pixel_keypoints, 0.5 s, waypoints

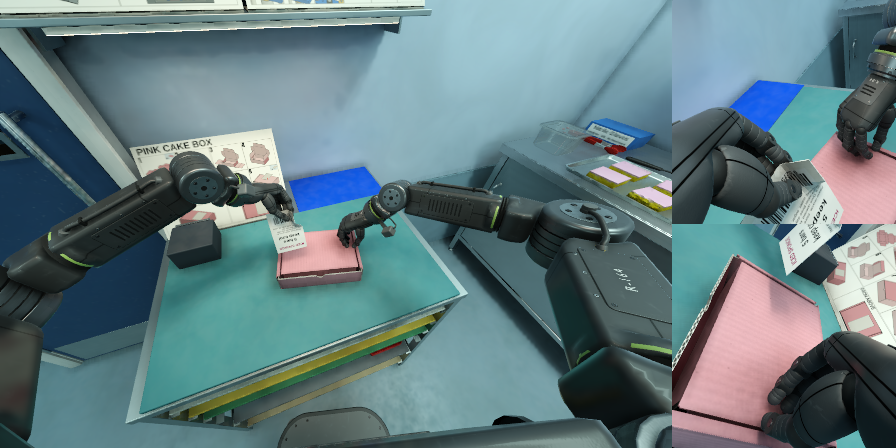R 41 58 639, -1 74 67, -97 -16 16, 7, tips 13 29 104, 18 48 105, 3 50 105, -11 51 103, -23 52 92. L -116 -17 527, 40 73 56, -35 69 -64, 0, tips 13 -37 103, 17 -49 105, 4 -42 104, -10 -41 102, -23 -44 92. Base. Head -5 46. Camera 1452, 0 -69 -72

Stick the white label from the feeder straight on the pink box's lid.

R516482505519531504508528506t500500500i500502500m500499500r500500500l500499500 L465441519486510510492499513t498497499i500503498m500502499r500500500l500500500 B500500500 E499500
